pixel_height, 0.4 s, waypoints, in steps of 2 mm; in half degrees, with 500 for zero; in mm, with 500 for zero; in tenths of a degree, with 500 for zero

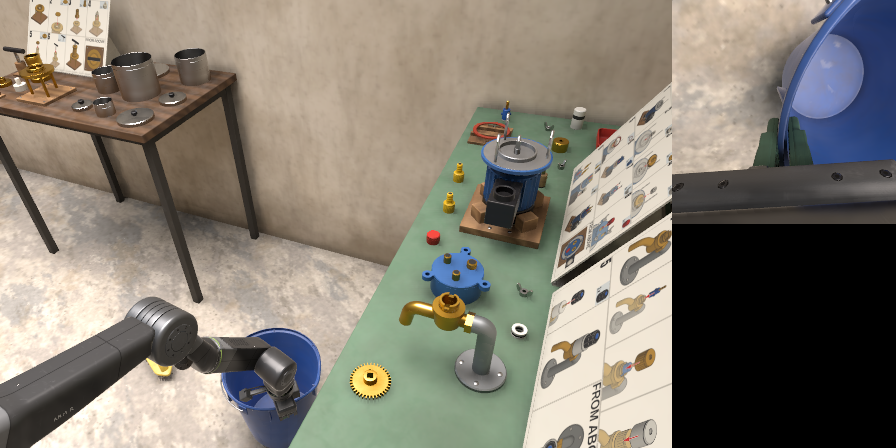R -211 1230 777, -5 99 13, -37 -14 92, 8. Base. Camera 1459, -4 61 79, 100 6 0

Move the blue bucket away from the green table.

R283409119500500501492 B500500500
